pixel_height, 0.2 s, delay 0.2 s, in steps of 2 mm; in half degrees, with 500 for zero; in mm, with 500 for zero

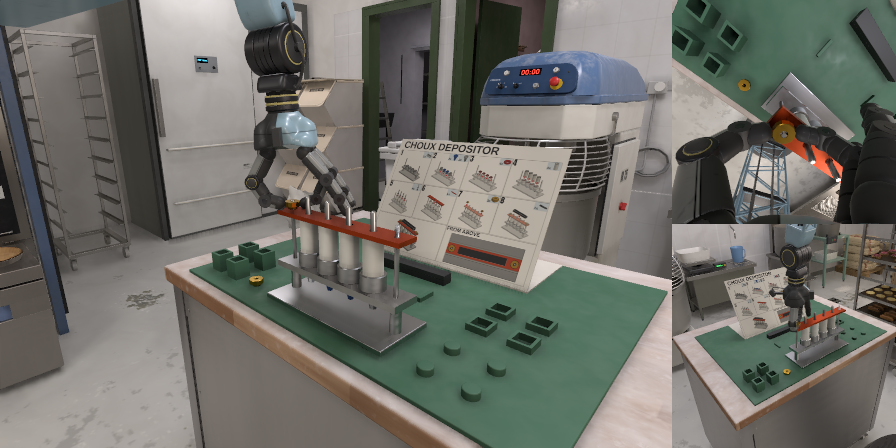R -86 193 774, 5 100 -1, 99 -5 -13, 27, tips 0 -27 158, 30 106 171, 0 24 160, -30 105 171. Camera 1277, -1 28 96, 100 2 0

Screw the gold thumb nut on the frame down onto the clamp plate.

R293206542499405500512t500494500i500515490m500506499r500515490
